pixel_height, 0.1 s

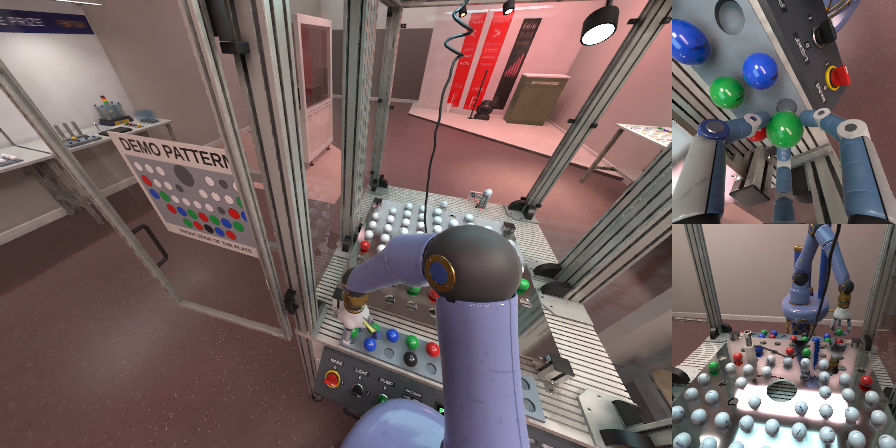R 50 711 343, 0 100 1, -99 0 -17, 38, tips 0 -27 146, 25 15 146, -22 12 146. Base. Head 20 39. Camera 779, 0 63 78, 100 0 0

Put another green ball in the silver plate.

R354315108501500500485t500507498i490493497m508496497 B500500500 E499500
